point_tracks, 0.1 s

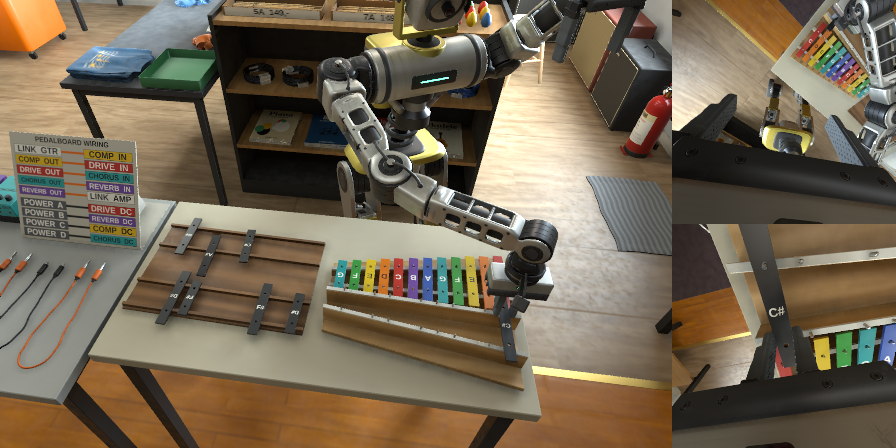R 351 179 904, 1 71 70, -99 -9 10, 21. L 438 -303 754, 0 71 70, -94 24 -24, 110. Base. Camera 852, 0 -71 -70
0: (520.6, 272.6, 0.820)
1: (514.1, 310.3, 0.901)
2: (493.6, 308.0, 0.906)
10: (618.6, -29.3, 0.669)
11: (556.3, 53.6, 0.738)
12: (616.5, 42.9, 0.769)
base: (0.000, 0.000, 0.000)

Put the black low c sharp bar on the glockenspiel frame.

0: (521.0, 274.1, 0.822)
1: (508.9, 311.0, 0.905)
2: (499.0, 309.8, 0.907)
10: (618.7, -29.3, 0.670)
11: (556.4, 53.5, 0.738)
12: (616.6, 42.9, 0.769)
